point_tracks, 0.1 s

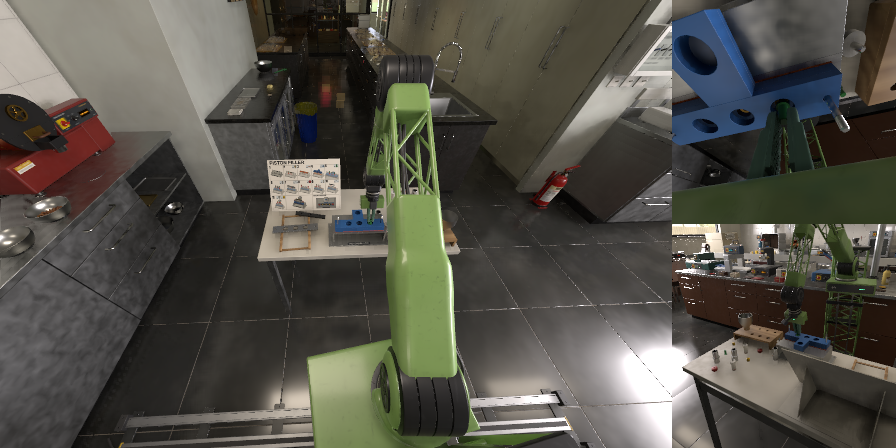R 175 -11 1141, 1 86 52, 100 -3 3, 10. Base. Camera 938, 0 -69 -72
0: (371.0, 199.3, 1.078)
1: (366.4, 220.9, 1.140)
2: (372.3, 220.7, 1.141)
base: (0.000, 0.000, 0.000)

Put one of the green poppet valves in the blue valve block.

0: (370.9, 200.3, 1.083)
1: (367.2, 221.7, 1.144)
2: (371.1, 221.5, 1.145)
